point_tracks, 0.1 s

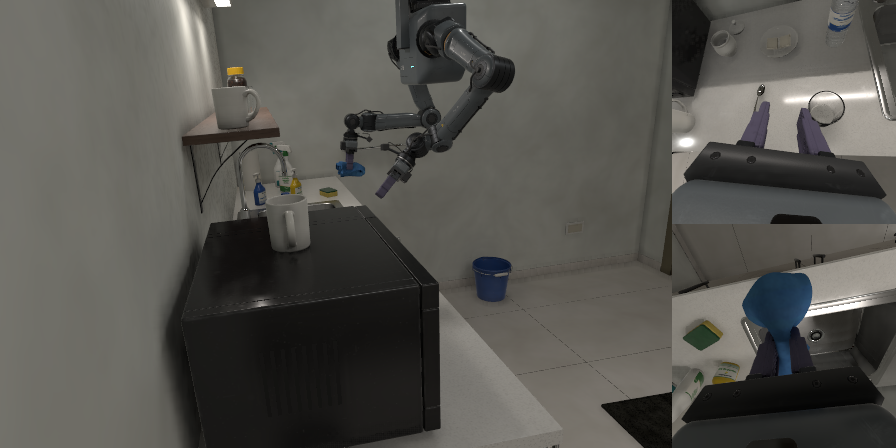R 62 -272 2192, -5 96 28, 17 29 -94, 20. L 153 -105 1590, -61 79 -2, -1 2 100, 40. Base. Camera 1509, -8 -95 -30
0: (349.6, 139.7, 2.159)
1: (347.3, 164.6, 2.211)
2: (348.9, 166.1, 2.174)
10: (401.1, 164.6, 1.592)
11: (378.9, 193.1, 1.620)
12: (380.7, 191.6, 1.560)
base: (0.000, 0.000, 0.000)

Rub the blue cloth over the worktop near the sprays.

0: (349.6, 139.6, 2.158)
1: (347.4, 164.8, 2.207)
2: (348.7, 165.9, 2.177)
10: (401.2, 164.6, 1.592)
11: (379.0, 193.0, 1.619)
12: (380.8, 191.6, 1.559)
base: (0.003, -0.043, 0.001)
